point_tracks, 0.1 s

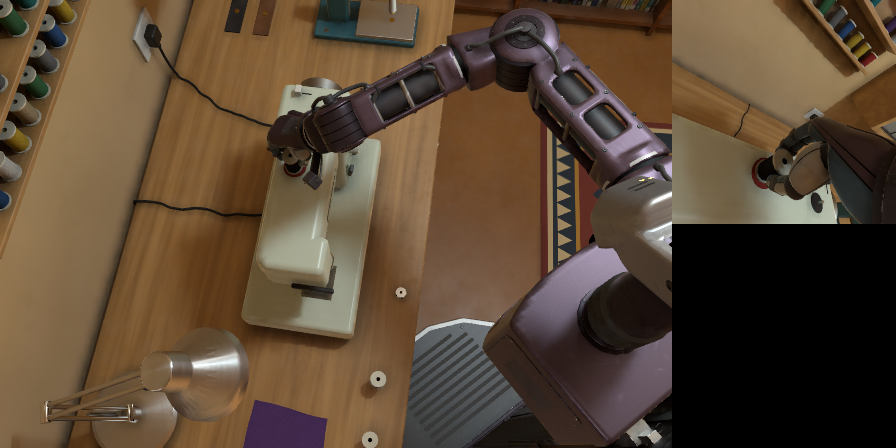R -74 -112 1044, 6 32 94, -87 -44 20, 23, tips 12 20 104, 19 57 105, 6 55 105, -9 36 47, -18 35 43. Camera 1253, -5 -33 -94
0: (281.2, 121.8, 0.931)
1: (302.1, 161.4, 1.040)
2: (280.0, 150.6, 1.049)
3: (0.012, 0.020, 0.104)
4: (0.019, 0.057, 0.105)
5: (0.006, 0.055, 0.105)
6: (-0.009, 0.036, 0.047)
7: (-0.018, 0.035, 0.043)

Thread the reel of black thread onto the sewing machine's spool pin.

0: (281.1, 121.8, 0.931)
1: (298.2, 159.5, 1.042)
2: (283.8, 152.5, 1.048)
3: (0.014, 0.027, 0.103)
4: (0.019, 0.052, 0.104)
5: (0.006, 0.054, 0.105)
6: (-0.009, 0.036, 0.046)
